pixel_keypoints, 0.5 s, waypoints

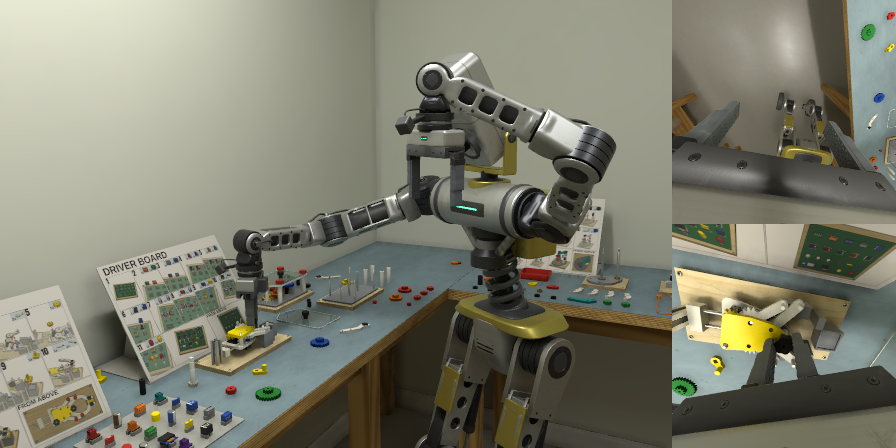R -222 251 1628, 2 98 19, 12 -19 98, 23. L 182 -52 1139, 2 98 19, -50 -15 85, 110. Base. Camera 629, -2 -98 -19

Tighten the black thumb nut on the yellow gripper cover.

R414575500413641507418638492 L597359500 B500500500
